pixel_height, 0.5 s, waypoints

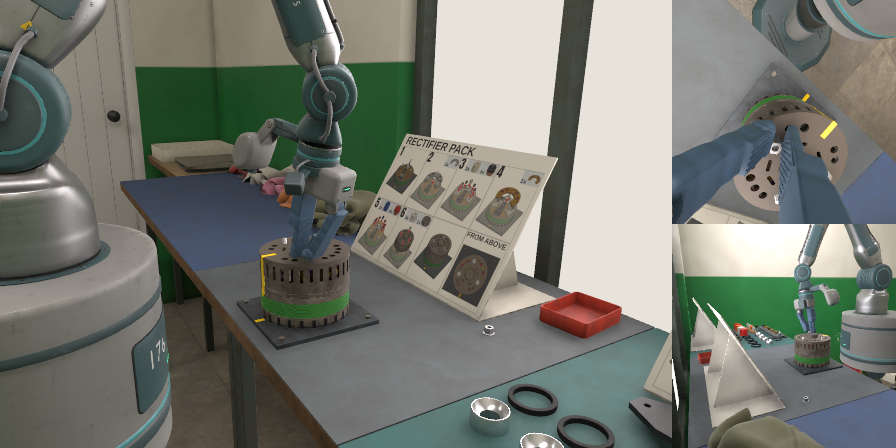R -52 265 787, -17 97 14, -77 -23 60, 11. Camera 399, 0 27 96, 100 0 0

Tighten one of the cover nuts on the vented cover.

R300248135500543500497
